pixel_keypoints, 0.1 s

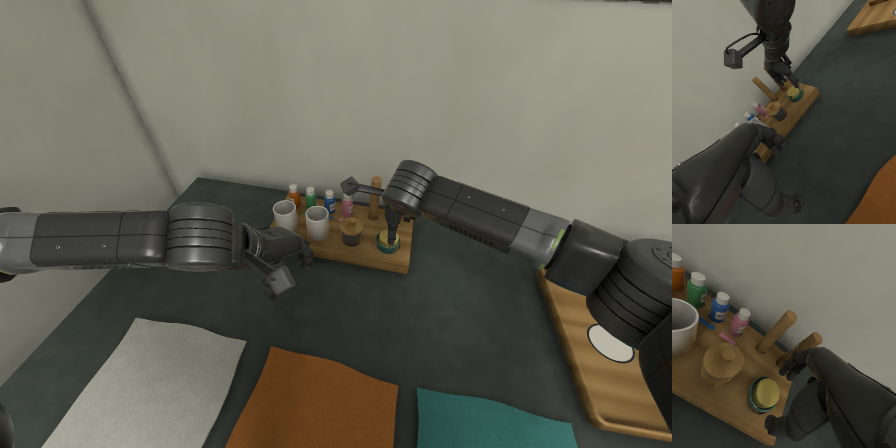R 130 8 690, 2 71 71, 24 -69 68, 58, tips 15 10 124, 24 83 125, 7 84 126, -10 40 66, -21 40 59. L -83 98 545, 1 71 71, -55 59 -58, 64, tips 15 -7 124, 24 -87 126, 6 -87 125, -10 -40 66, -22 -39 59. Base. Head 14 43. Camera 596, -1 -71 -71

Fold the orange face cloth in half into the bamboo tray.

R573444433562529442566494440t500499500i500499500m500500500r500500500l500500500 L444512499436608496468556502t500500500i500500500m500500500r500500500l500500500 B500500500 E499500
